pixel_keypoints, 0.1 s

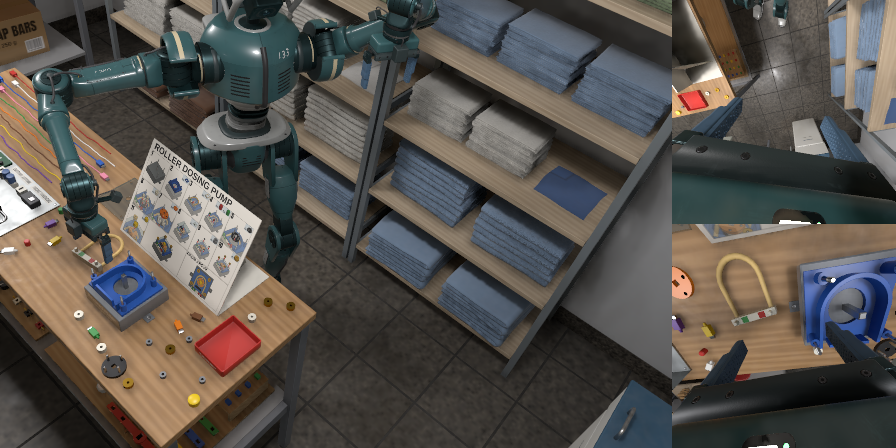R -625 57 1525, -13 69 72, 80 50 -33, 110. L 126 -361 1491, -13 68 72, 92 -20 35, 110. Base. Camera 2206, 12 -68 -72

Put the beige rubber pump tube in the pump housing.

R240481529232511526266547529 L558220500 B500500500
